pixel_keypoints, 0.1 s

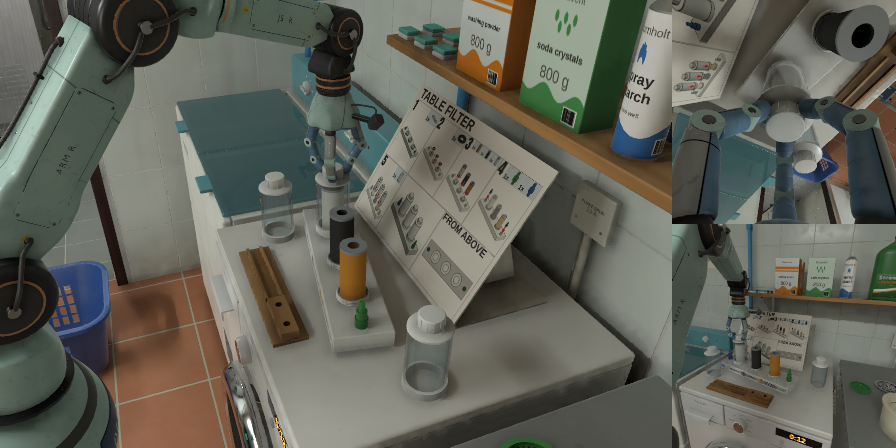R -4 -101 1059, 0 84 54, -92 21 -32, 33, tips 0 -23 146, 22 12 146, -22 13 146. Base. Camera 659, 0 -84 -54

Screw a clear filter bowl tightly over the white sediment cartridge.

R496324499507418490487416509t500509496i489495495m510493495 B500500500
